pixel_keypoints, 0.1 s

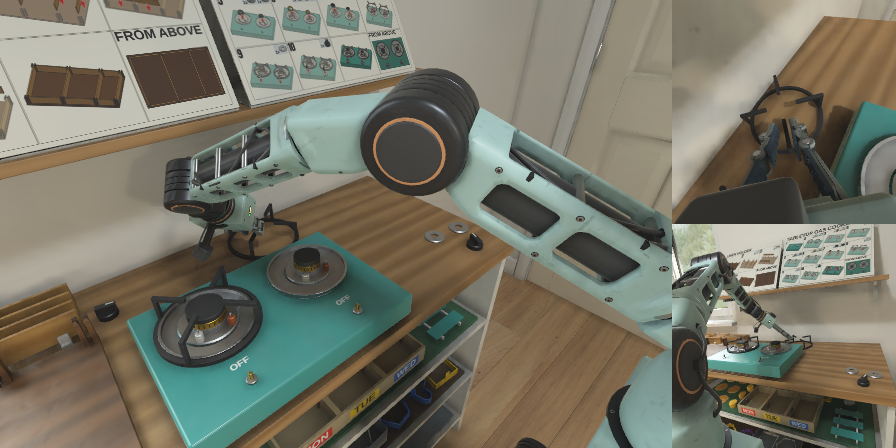R -183 9 816, 10 22 97, 99 4 -11, 22. Base. Camera 1291, -2 -85 -53

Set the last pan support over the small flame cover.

R396492509 B500500500
